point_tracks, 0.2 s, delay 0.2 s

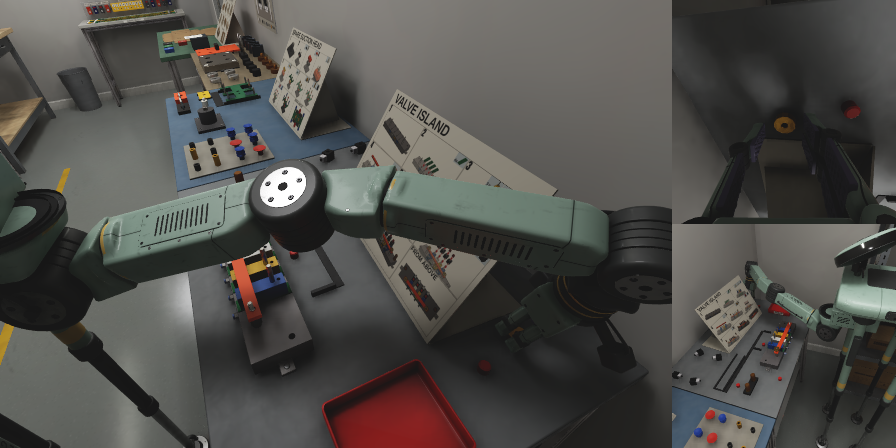R 292 159 520, 3 53 85, -94 32 -16, 46. Base. Camera 517, -6 -77 -64
0: (568.4, 300.4, 0.418)
1: (543.4, 319.2, 0.525)
2: (507.1, 335.0, 0.515)
base: (0.000, 0.000, 0.000)

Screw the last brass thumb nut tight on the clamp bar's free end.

0: (559.7, 306.0, 0.433)
1: (537.4, 323.3, 0.540)
2: (501.7, 338.4, 0.530)
